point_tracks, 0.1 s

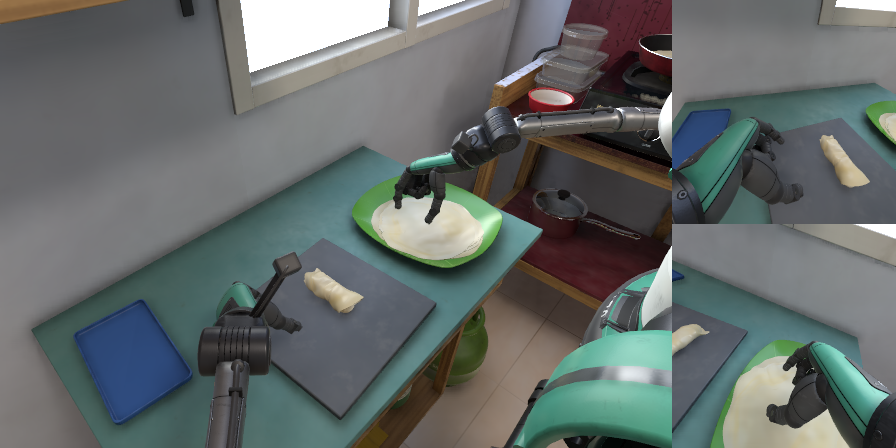R 156 -29 866, -22 90 39, -74 -41 53, 37, tips 15 11 124, 15 83 125, 6 43 74, -10 40 66, -22 39 59. L -93 135 667, 41 31 86, 75 42 -51, 45, tips 15 -6 125, 15 -88 125, 6 -44 74, -10 -40 66, -21 -39 59. Base. Camera 611, 0 -76 -65
0: (430.9, 151.4, 0.820)
1: (424.9, 214.5, 0.851)
2: (401.0, 203.3, 0.881)
3: (0.015, 0.011, 0.124)
4: (0.015, 0.083, 0.125)
5: (0.006, 0.043, 0.074)
6: (-0.010, 0.040, 0.066)
7: (-0.022, 0.039, 0.059)
10: (225.8, 297.6, 0.564)
11: (289.4, 321.4, 0.650)
12: (261.0, 299.4, 0.684)
13: (0.015, -0.006, 0.125)
14: (0.015, -0.088, 0.125)
15: (0.006, -0.044, 0.074)
16: (-0.010, -0.040, 0.066)
17: (-0.021, -0.039, 0.059)
base: (0.000, 0.000, 0.000)

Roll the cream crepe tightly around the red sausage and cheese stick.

0: (435.1, 151.1, 0.835)
1: (430.4, 213.1, 0.868)
2: (405.7, 201.6, 0.900)
3: (0.015, 0.009, 0.124)
4: (0.015, 0.084, 0.125)
6: (-0.010, 0.040, 0.065)
7: (-0.021, 0.039, 0.059)
10: (217.5, 301.2, 0.555)
11: (284.2, 326.0, 0.640)
12: (253.6, 301.3, 0.676)
13: (0.015, -0.002, 0.125)
14: (0.015, -0.091, 0.125)
